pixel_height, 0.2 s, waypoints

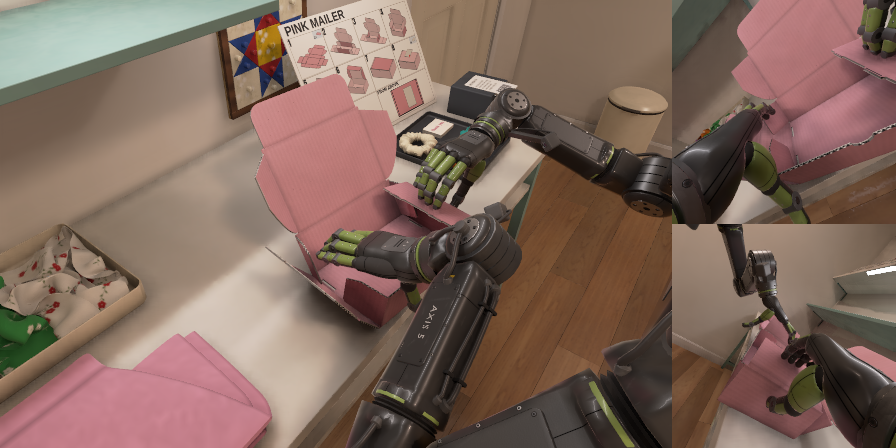R 190 509 670, -41 81 -42, -56 -58 -59, 63, tips 15 8 124, 21 86 125, 4 86 125, -12 86 122, -28 89 109. L 61 534 501, -17 97 14, 76 22 -62, 96, tips 15 37 106, 21 -130 107, 4 -130 108, -12 -131 105, -31 -125 83. Base. Camera 596, 0 64 77, 100 0 0

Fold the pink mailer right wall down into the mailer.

R444203086500500500499t500500500i500500500m500498500r500500500l500500500 L364272080493500492499t501500499i500500500m500500500r500500500l500500500 B500500500
